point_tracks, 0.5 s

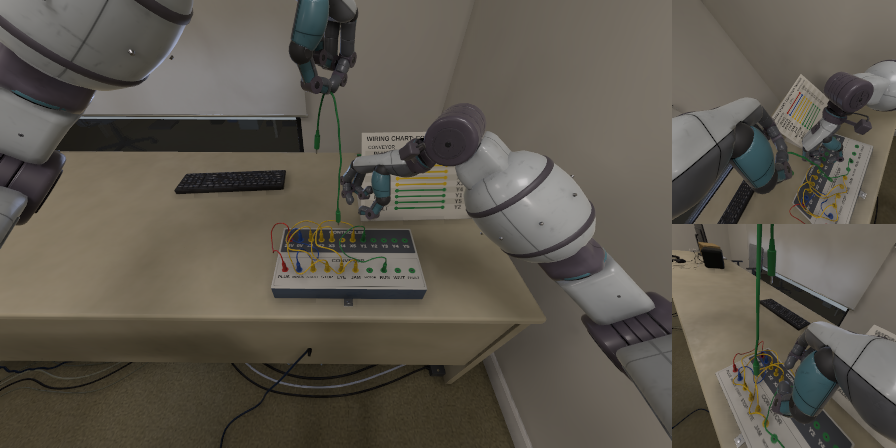R 46 -35 573, -31 80 51, -56 -59 58, 12, tips 24 35 133, 26 81 135, 9 55 93. L -13 -207 388, 1 71 70, -58 58 -58, 0, tips 24 -48 134, 28 -64 135, 9 -55 79. Base. Head 0 45. Camera 629, 0 -71 -71
0: (374.9, 159.8, 0.511)
1: (359.1, 211.9, 0.563)
2: (350.6, 204.2, 0.582)
3: (0.024, 0.035, 0.133)
4: (0.026, 0.081, 0.135)
5: (0.009, 0.055, 0.093)
10: (323.4, -14.9, 0.304)
11: (322.6, 92.9, 0.382)
12: (330.3, 89.5, 0.394)
13: (0.024, -0.048, 0.134)
14: (0.028, -0.064, 0.135)
15: (0.009, -0.055, 0.079)
base: (0.000, 0.000, 0.000)
head: (-0.001, 0.787)

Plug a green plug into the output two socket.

0: (370.1, 161.4, 0.506)
1: (355.0, 214.0, 0.558)
2: (346.5, 206.0, 0.577)
10: (323.4, -15.0, 0.303)
11: (322.6, 92.8, 0.382)
12: (330.4, 89.4, 0.394)
13: (0.025, -0.053, 0.131)
14: (0.029, -0.059, 0.133)
